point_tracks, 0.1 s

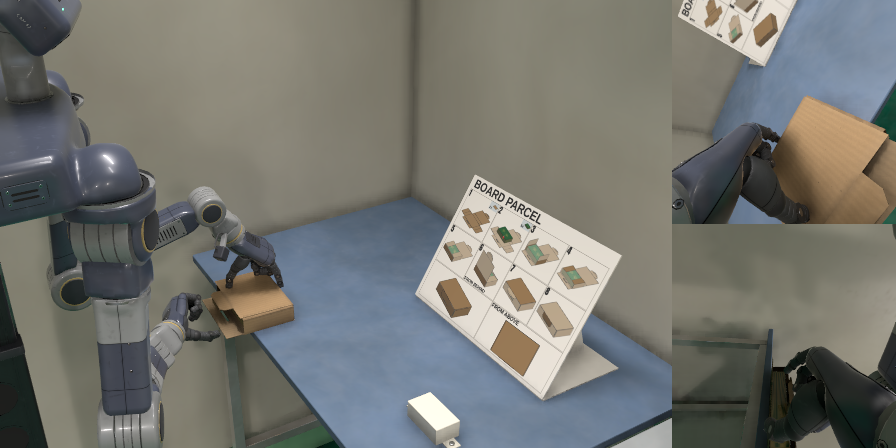R -280 205 1676, 64 10 76, -55 -64 54, 48, tips 15 4 123, 15 90 125, 6 44 74, -10 40 66, -21 39 60. L -182 133 1749, -15 76 63, -98 -2 -21, 68, tips 16 9 123, 15 -105 123, 6 -44 74, -10 -40 66, -22 -39 60. Base. Camera 955, -2 -89 -45
0: (158.7, 318.5, 1.585)
1: (211.6, 330.0, 1.658)
2: (197.2, 307.7, 1.695)
3: (0.015, 0.004, 0.123)
4: (0.015, 0.090, 0.125)
5: (0.006, 0.044, 0.074)
6: (-0.010, 0.040, 0.066)
7: (-0.021, 0.039, 0.060)
10: (258.0, 242.6, 1.673)
11: (233.8, 282.5, 1.740)
12: (273.2, 282.5, 1.758)
13: (0.016, 0.009, 0.123)
14: (0.015, -0.105, 0.123)
15: (0.006, -0.044, 0.074)
16: (-0.010, -0.040, 0.066)
17: (-0.022, -0.039, 0.060)
base: (0.000, 0.000, 0.000)

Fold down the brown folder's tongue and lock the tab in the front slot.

0: (165.6, 323.5, 1.584)
1: (214.5, 332.2, 1.667)
2: (201.5, 311.2, 1.694)
3: (0.015, 0.011, 0.122)
4: (0.015, 0.083, 0.123)
6: (-0.010, 0.040, 0.065)
7: (-0.021, 0.039, 0.059)
10: (257.9, 242.6, 1.673)
11: (233.8, 282.6, 1.740)
12: (273.1, 282.5, 1.758)
13: (0.017, 0.008, 0.123)
14: (0.015, -0.106, 0.123)
16: (-0.010, -0.041, 0.066)
17: (-0.021, -0.039, 0.060)
